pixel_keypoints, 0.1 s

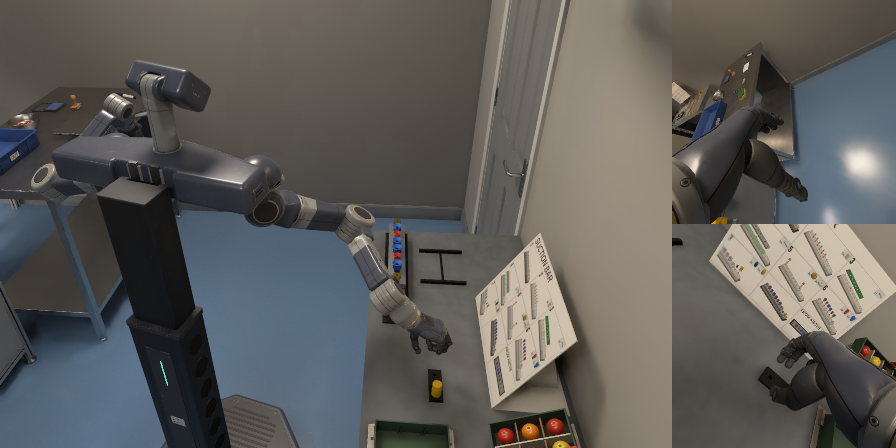R 243 328 1421, 3 82 57, 100 -7 4, 37, tips 15 21 124, 24 73 126, 6 73 126, -10 40 66, -22 39 59. L -684 -254 1888, 2 83 56, 25 54 -81, 96, tips 15 12 123, 21 -106 124, 4 -106 125, -13 -107 122, -28 -104 102. Base. Camera 2023, -2 -83 -56

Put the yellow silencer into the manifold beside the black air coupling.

R600659475584710475609707476t500500501i500500500m500501500r500501500l500500500 B500500500
